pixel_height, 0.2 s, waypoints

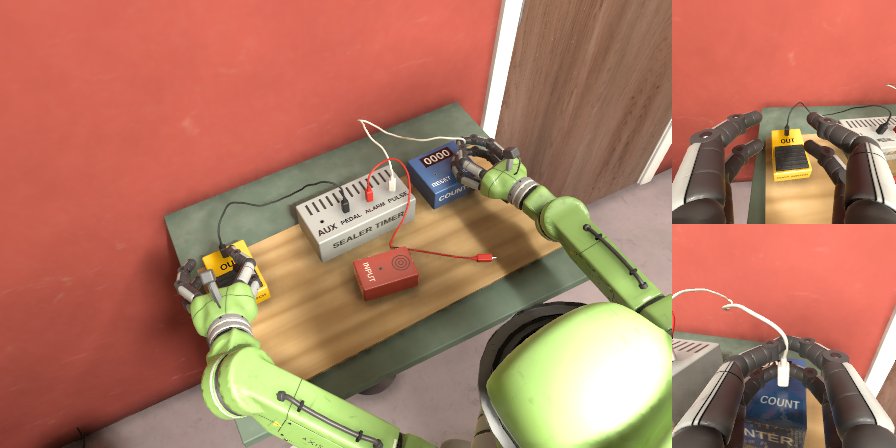R 193 850 813, -59 6 80, 80 -5 60, 0, tips 19 0 146, 18 6 146, -18 11 146, -18 -12 145. L -254 746 484, -33 32 89, 94 0 34, 49, tips 18 33 147, 18 -32 147, -18 -33 147, -18 32 147. Base. Camera 956, -6 80 60, 100 8 0

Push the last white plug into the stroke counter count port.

R461152098499500499500t500527481i500460471m500462474r500538475 L214266210501500501501t500500500i500500500m500500500r500500500 B500500500
